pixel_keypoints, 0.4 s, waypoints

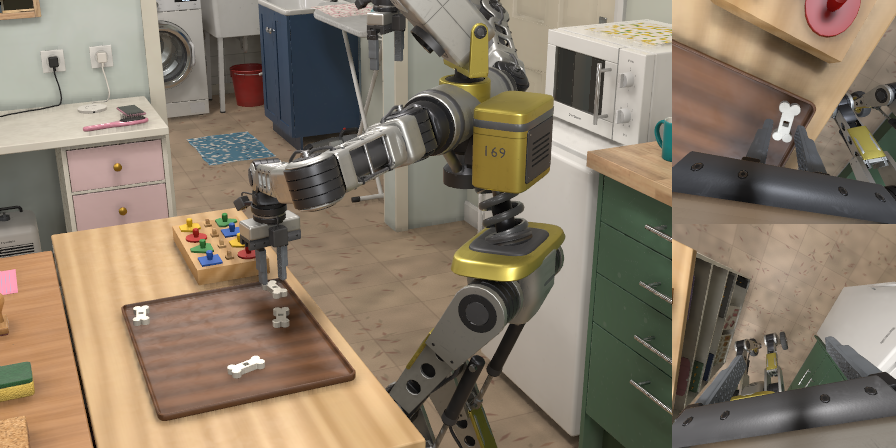R 124 -400 2279, 3 93 36, 54 -32 78, 110. L -125 102 1848, 3 93 36, 86 -20 47, 31. Base. Camera 800, -3 -93 -36

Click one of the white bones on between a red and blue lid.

R549181500 L433507504448587504425595504
